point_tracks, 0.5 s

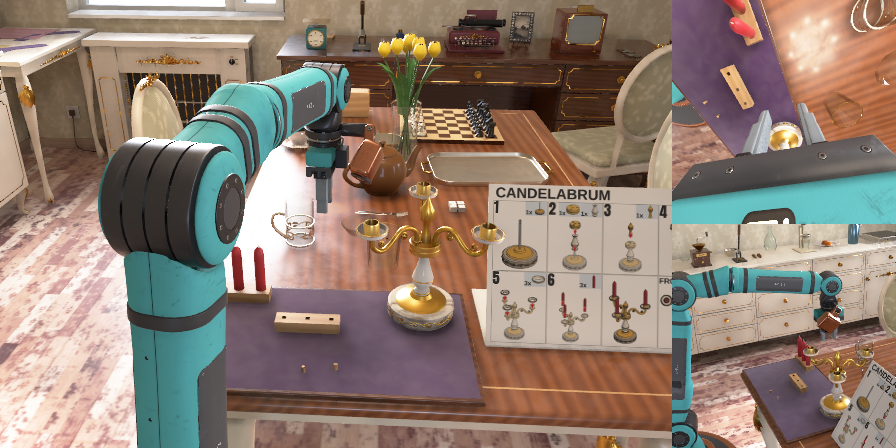R -22 -44 1198, 0 89 46, 17 -45 88, 38. Camera 730, 0 -89 -46
0: (323.0, 141.9, 1.142)
1: (320.7, 207.0, 1.173)
2: (326.2, 194.4, 1.223)

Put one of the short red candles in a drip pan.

0: (259.9, 172.7, 1.145)
1: (258.9, 236.8, 1.175)
2: (266.8, 223.1, 1.225)
